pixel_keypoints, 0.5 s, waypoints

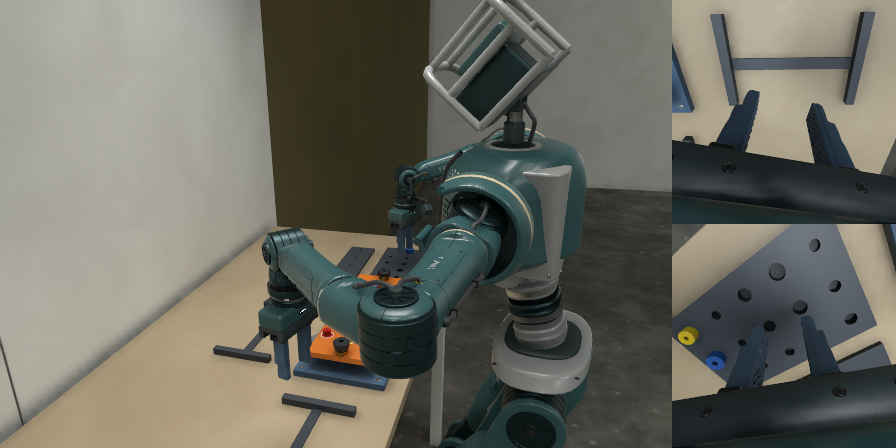R 202 65 1618, 3 94 33, -63 27 -73, 33. L -70 235 937, 3 94 34, -54 31 -78, 47. Base. Camera 699, -4 -94 -34

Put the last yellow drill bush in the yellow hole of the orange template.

R587467558592520554581526558 B500500500
